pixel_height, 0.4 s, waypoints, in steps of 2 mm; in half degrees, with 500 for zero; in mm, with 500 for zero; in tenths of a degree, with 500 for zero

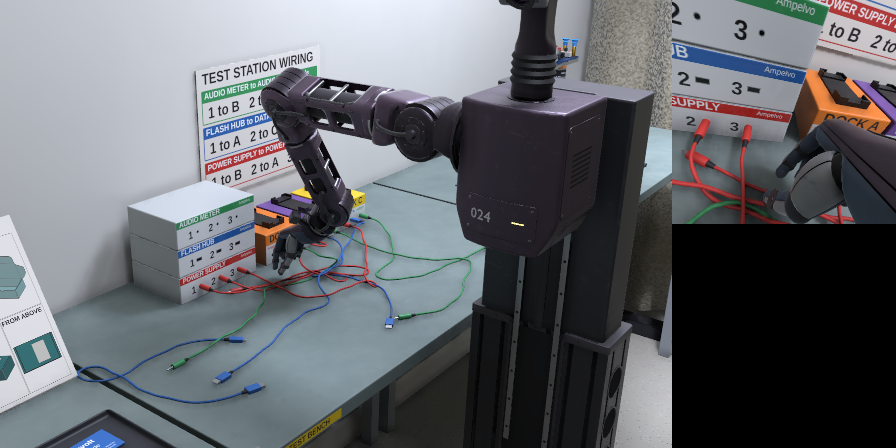R -116 752 1650, -37 91 -20, -47 0 88, 7, tips 13 26 104, 13 53 105, 5 37 62, -8 34 56, -18 33 50. Base. Camera 1642, 0 37 93, 100 -1 0

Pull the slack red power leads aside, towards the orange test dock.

R269278433500497500502t500499500i499502500m500500500r500500500l500500499 B500500500
